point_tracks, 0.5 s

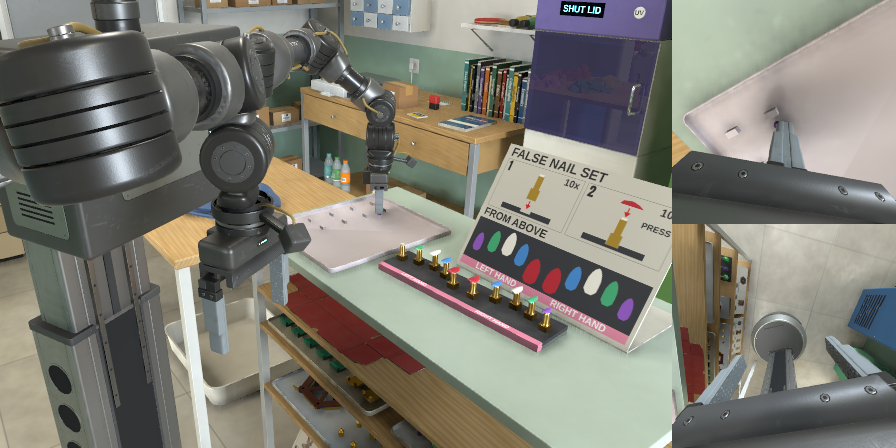R -103 113 718, 1 91 40, -49 35 -80, 110. L 119 -42 1634, 1 91 41, -11 40 -91, 0. Base. Camera 1489, -1 -92 -40
0: (243.5, 226.0, 0.670)
1: (280.4, 292.0, 0.770)
2: (215.6, 343.5, 0.666)
10: (379.0, 166.5, 1.585)
11: (377.9, 209.2, 1.625)
12: (378.2, 206.4, 1.643)
base: (0.000, 0.000, 0.000)

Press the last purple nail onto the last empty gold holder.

0: (243.5, 226.0, 0.670)
1: (280.3, 292.0, 0.770)
2: (215.6, 343.5, 0.667)
10: (374.8, 167.2, 1.587)
11: (373.7, 209.9, 1.626)
12: (374.0, 207.1, 1.645)
